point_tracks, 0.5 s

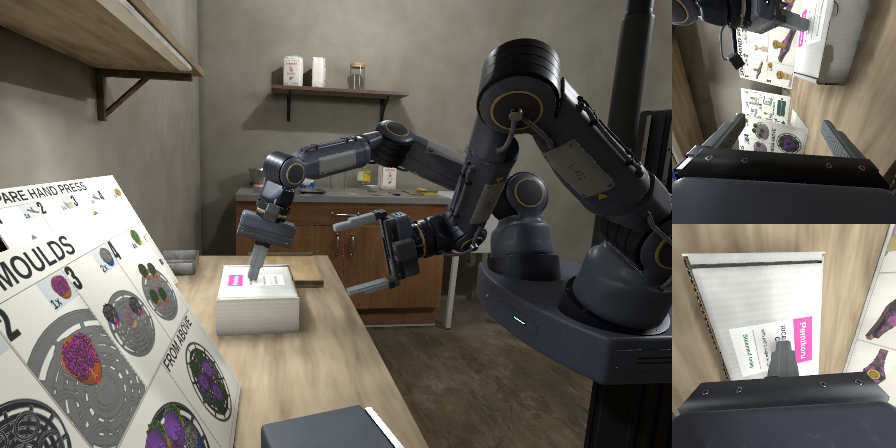R -172 102 910, -31 95 11, -93 -27 -24, 0. L 21 62 774, -96 24 -16, 21 95 21, 110. Base. Camera 346, 3 -98 -17
0: (269.0, 217.2, 0.896)
1: (257.1, 273.0, 0.912)
2: (247.7, 270.7, 0.908)
10: (409.8, 241.2, 0.793)
11: (353.9, 291.9, 0.788)
12: (339.0, 223.2, 0.760)
base: (0.000, 0.000, 0.000)

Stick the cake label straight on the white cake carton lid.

0: (279.0, 210.3, 0.898)
1: (266.9, 266.2, 0.914)
2: (257.4, 263.7, 0.909)
10: (409.9, 241.0, 0.793)
11: (354.0, 291.7, 0.788)
12: (339.2, 222.9, 0.760)
